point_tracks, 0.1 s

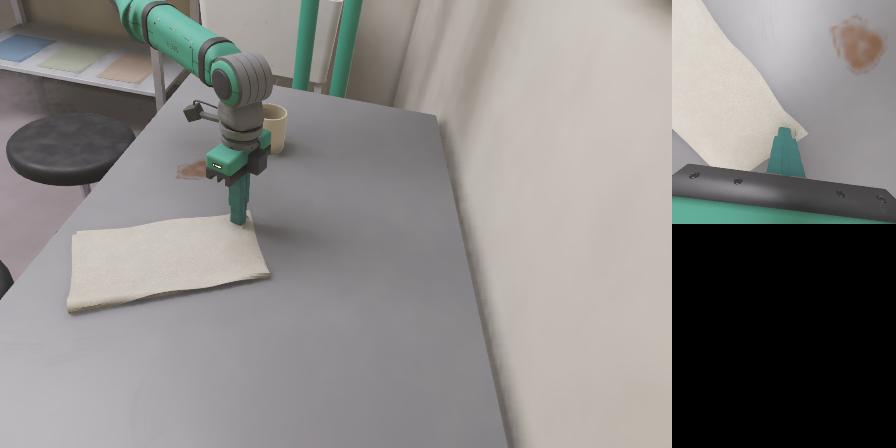R -186 -14 851, -16 75 64, 40 -55 73, 0. Camera 583, 16 -75 -64
0: (239.0, 163.2, 0.773)
1: (234.4, 218.6, 0.843)
2: (240.3, 213.0, 0.858)

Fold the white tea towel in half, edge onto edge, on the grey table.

0: (240.8, 161.1, 0.778)
1: (236.1, 216.5, 0.848)
2: (242.0, 211.0, 0.862)
